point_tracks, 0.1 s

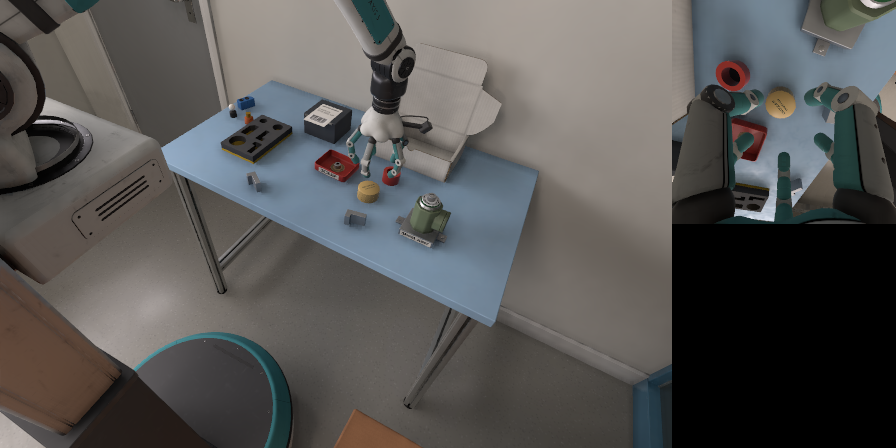R 101 -156 884, -5 68 74, -91 27 -30, 84, tips 0 -50 147, 48 -16 147, 29 40 146, -29 40 146, -47 -15 146. Base. Camera 667, 5 -67 -74
0: (382.3, 118.6, 0.796)
1: (392.9, 156.9, 0.900)
2: (356.8, 165.6, 0.868)
3: (0.000, -0.050, 0.147)
4: (0.048, -0.016, 0.147)
5: (0.029, 0.040, 0.146)
6: (-0.029, 0.040, 0.146)
7: (-0.047, -0.015, 0.146)
base: (0.000, 0.000, 0.000)

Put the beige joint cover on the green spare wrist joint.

0: (377.3, 129.2, 0.824)
1: (388.7, 164.3, 0.930)
2: (352.4, 174.9, 0.893)
3: (0.000, -0.053, 0.147)
4: (0.050, -0.017, 0.147)
5: (0.031, 0.043, 0.146)
6: (-0.031, 0.043, 0.146)
7: (-0.050, -0.016, 0.146)
